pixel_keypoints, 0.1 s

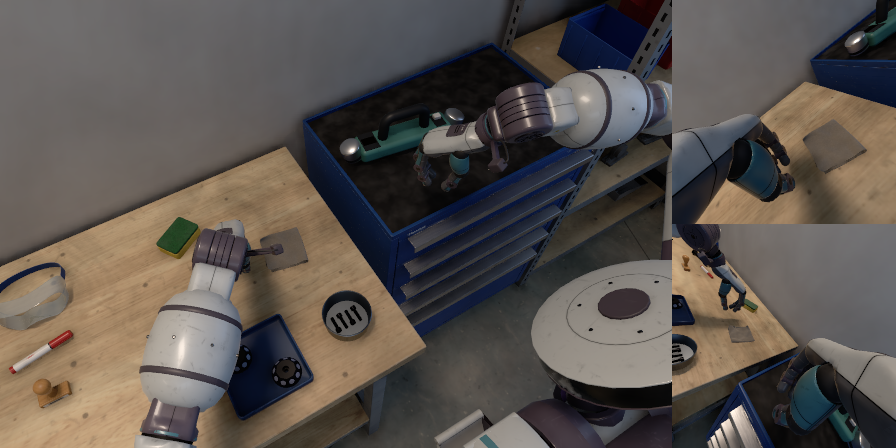R 217 -94 1051, 3 57 82, -86 -40 31, 20, tips 22 38 153, 30 78 154, 6 78 154. L -212 87 1112, 4 57 82, 33 77 -55, 12, tips 25 -46 154, 30 -84 155, 6 -73 155. Camera 1032, -3 -57 -82

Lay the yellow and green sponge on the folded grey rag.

R609374500608437501592429499t500500500m500499500 L391509502404563500400542504t497507499i500507500m500496500
